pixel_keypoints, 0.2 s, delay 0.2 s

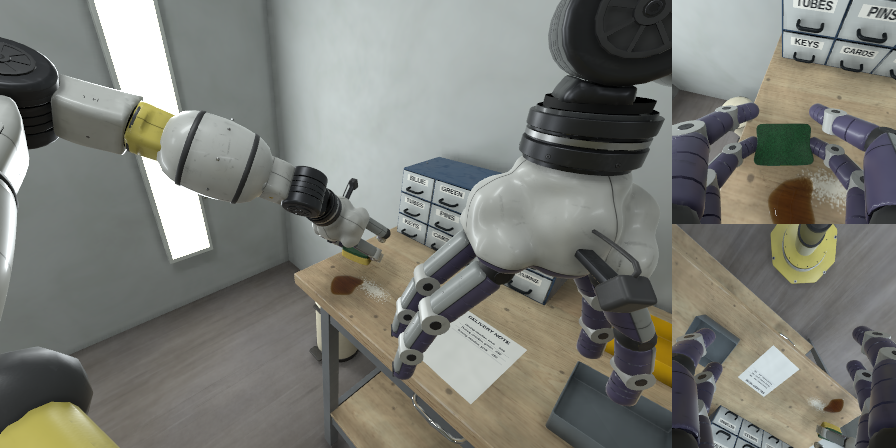R 198 154 372, 0 88 48, -99 -6 11, 202, tips 29 -117 235, 29 116 235, -29 116 235, -29 -116 235. L 80 51 929, 43 35 83, 79 29 -53, 74, tips 29 50 234, 29 -50 235, -29 -51 235, -29 51 235. Camera 573, 0 -88 -48

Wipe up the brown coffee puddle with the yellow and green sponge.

R693570500763705500570675500 L503522494532548497509534492t500500500i500500500m500506499r500494499
